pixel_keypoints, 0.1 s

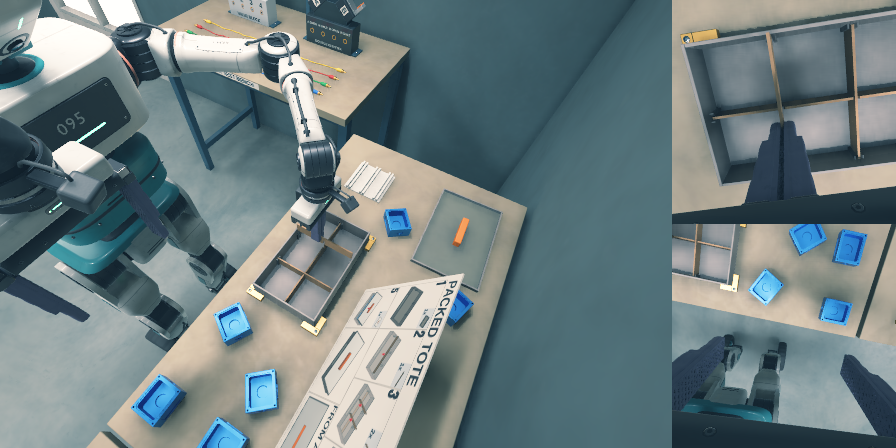R -292 58 434, -4 56 83, -46 73 -51, 128. L -46 27 798, -4 56 83, -51 70 -50, 2. Base. Camera 1629, 4 -56 -83

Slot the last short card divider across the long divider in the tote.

R226486500 L480475512478521512482515508
